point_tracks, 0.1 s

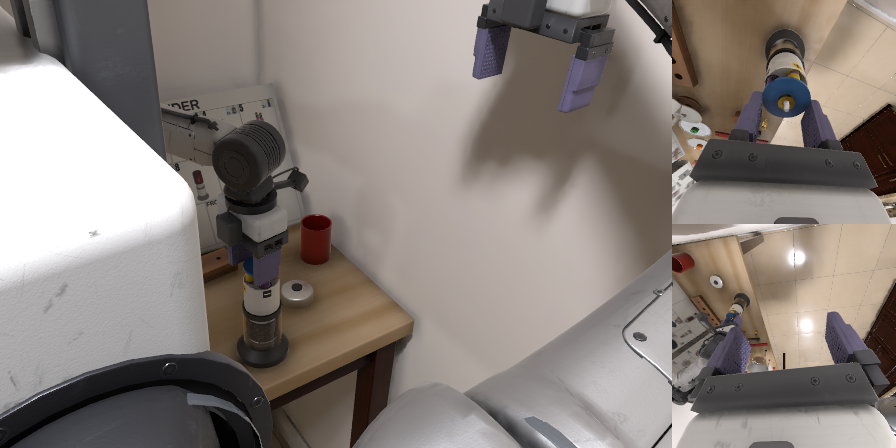R 192 -143 570, -5 83 55, 61 46 -65, 94. L -119 56 830, -5 83 55, 69 43 -59, 49. Base. Camera 692, 5 -83 -55
0: (561.6, -54.8, 0.504)
1: (484.7, 62.3, 0.607)
2: (580.2, 96.9, 0.533)
10: (249.9, 190.0, 0.764)
11: (267.4, 273.7, 0.810)
12: (238.3, 251.1, 0.851)
base: (0.000, 0.000, 0.000)

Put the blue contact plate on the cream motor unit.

0: (561.6, -54.5, 0.504)
1: (484.8, 62.5, 0.607)
2: (580.2, 97.1, 0.533)
10: (249.9, 189.4, 0.764)
11: (270.5, 275.5, 0.805)
12: (235.5, 248.4, 0.854)
